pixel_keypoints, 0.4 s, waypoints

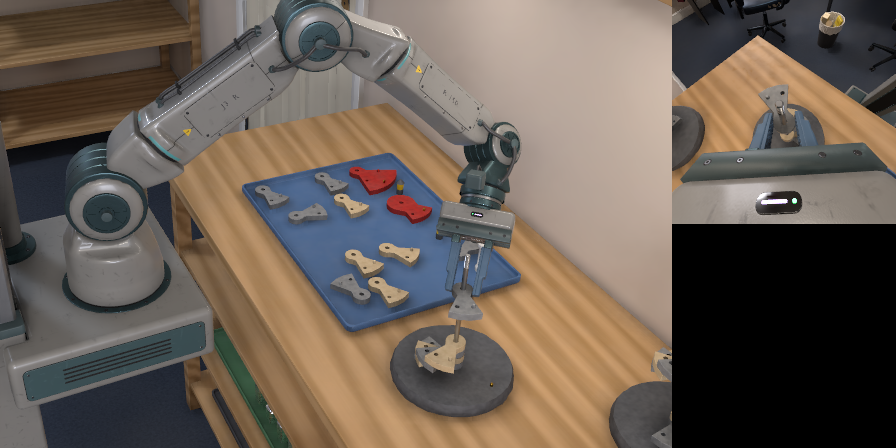R 192 93 1390, -23 96 -17, -96 -19 22, 30. Base. Camera 1024, 3 -83 -56

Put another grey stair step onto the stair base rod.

R637513518635630519608621518 B500500500
